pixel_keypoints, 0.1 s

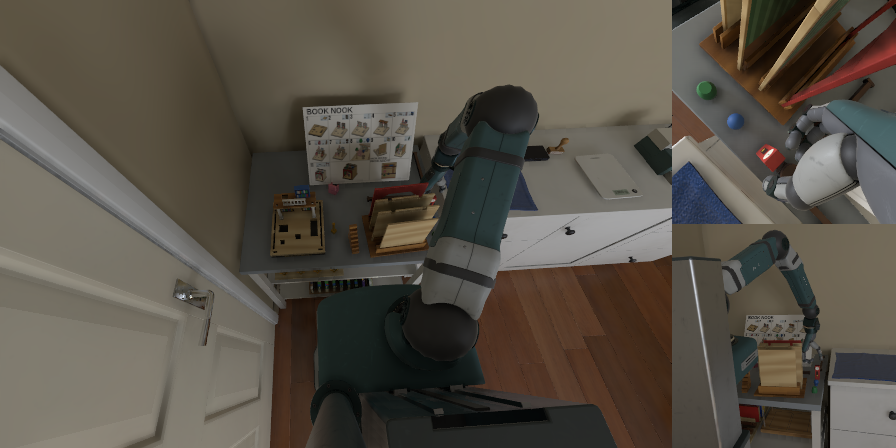R 375 -119 963, 59 30 75, -79 40 47, 22, tips 15 36 124, 23 73 100, 5 74 105. Base. Head -3 61. Camera 1651, 0 -48 -88

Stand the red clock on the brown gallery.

R589429500607446497594455502t500496500i500500500m500500501 B500500500 E500500
